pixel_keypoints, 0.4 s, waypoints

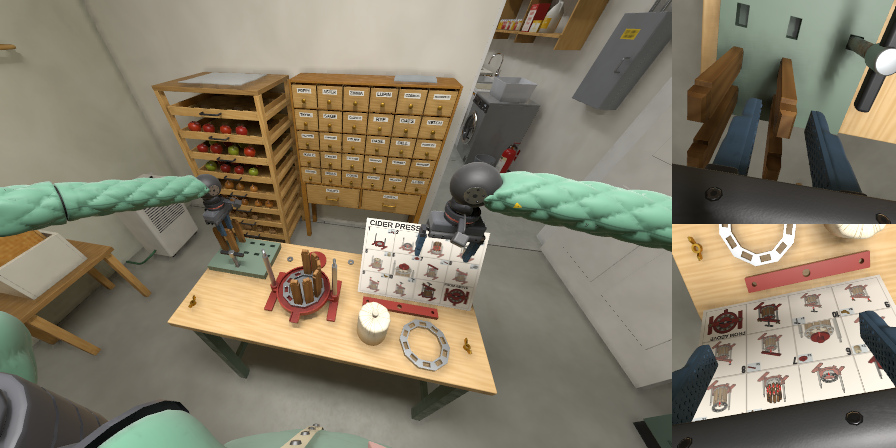R 275 77 583, 0 74 67, -99 -11 13, 110. L -453 24 927, 0 74 67, -19 66 -73, 35. Camera 802, 0 -74 -67

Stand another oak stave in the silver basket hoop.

R620491499630548499578538499 L381476504388516505395502504
